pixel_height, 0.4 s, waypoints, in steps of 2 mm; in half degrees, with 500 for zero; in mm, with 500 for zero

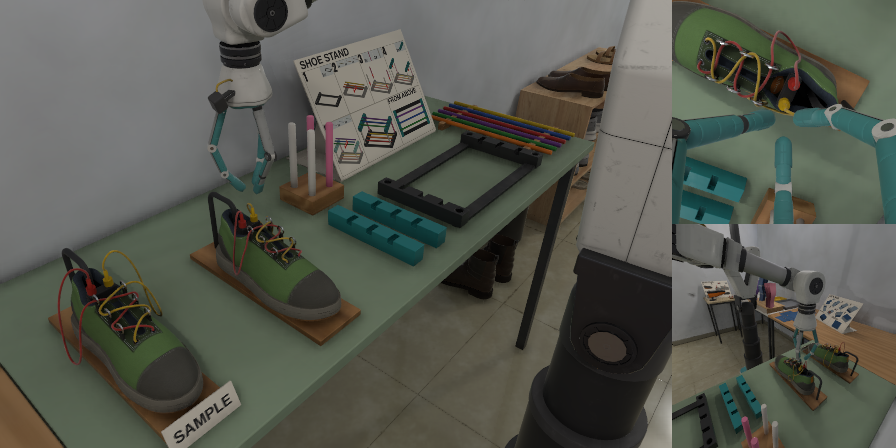R -140 432 793, -1 100 0, -68 -1 74, 18, tips 0 -15 200, 14 8 200, -13 7 200. Camera 1419, 0 54 84, 100 -1 0

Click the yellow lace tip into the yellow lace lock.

R254179497500500500506t500495500i504502500m495503500
